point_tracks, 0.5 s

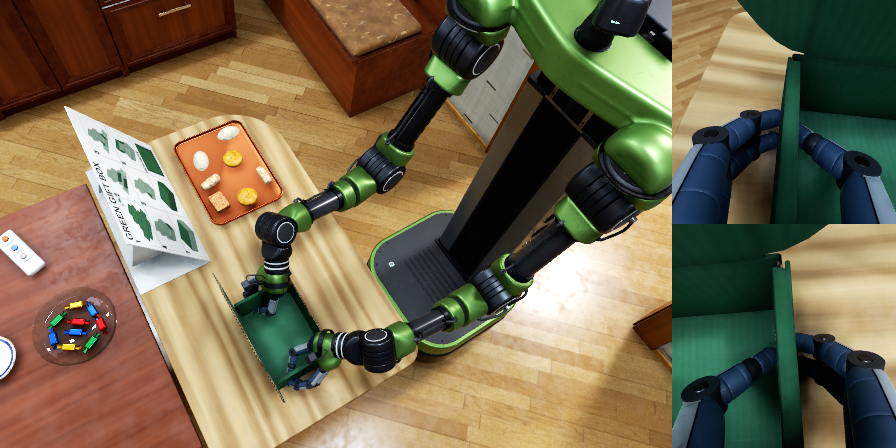R -203 204 1335, -46 62 64, -53 -77 36, 10, tips 0 -13 142, 12 14 145, -12 14 144. L -101 362 1248, -69 63 34, -53 -77 35, 3, tips 0 11 143, 12 -9 145, -12 -10 145. Base. Camera 1319, 7 -46 -88
0: (272.7, 277.6, 1.258)
1: (257.4, 308.7, 1.329)
2: (251.7, 298.8, 1.340)
3: (0.000, -0.013, 0.142)
4: (0.012, 0.014, 0.145)
5: (-0.012, 0.014, 0.144)
10: (327.1, 348.1, 1.207)
11: (289.7, 372.0, 1.252)
12: (294.6, 380.4, 1.244)
13: (0.000, 0.011, 0.143)
14: (0.012, -0.009, 0.145)
15: (-0.012, -0.010, 0.145)
base: (0.000, 0.000, 0.000)

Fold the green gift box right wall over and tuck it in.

0: (272.8, 278.1, 1.259)
1: (256.7, 307.3, 1.333)
2: (252.9, 300.8, 1.340)
3: (0.000, 0.004, 0.136)
4: (0.012, -0.010, 0.134)
5: (-0.012, -0.002, 0.138)
10: (326.6, 347.3, 1.223)
11: (289.5, 372.7, 1.263)
12: (293.8, 379.9, 1.256)
13: (0.000, -0.016, 0.127)
14: (0.012, 0.013, 0.133)
15: (-0.012, 0.013, 0.134)
base: (0.000, 0.000, 0.001)
